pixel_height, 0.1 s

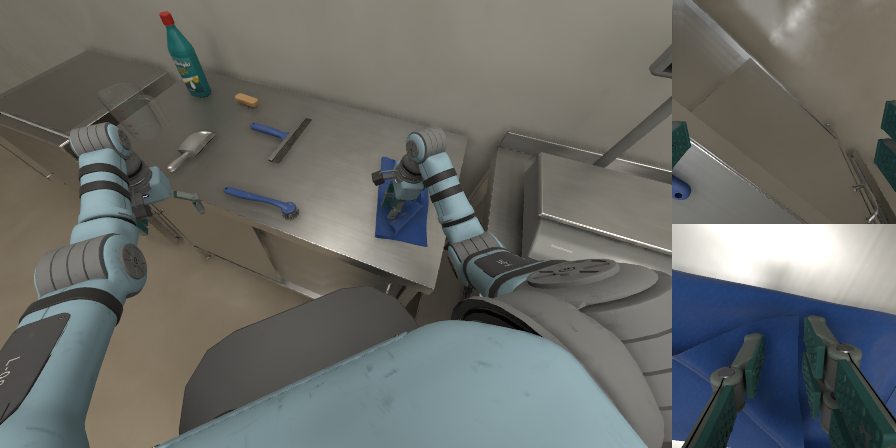R 154 575 416, -11 99 5, -5 -5 100, 27. L -396 524 344, 0 100 0, -93 0 -37, 120. Camera 601, 0 85 53, 100 0 0

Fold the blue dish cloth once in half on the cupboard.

R390207023501500500500 L174218077
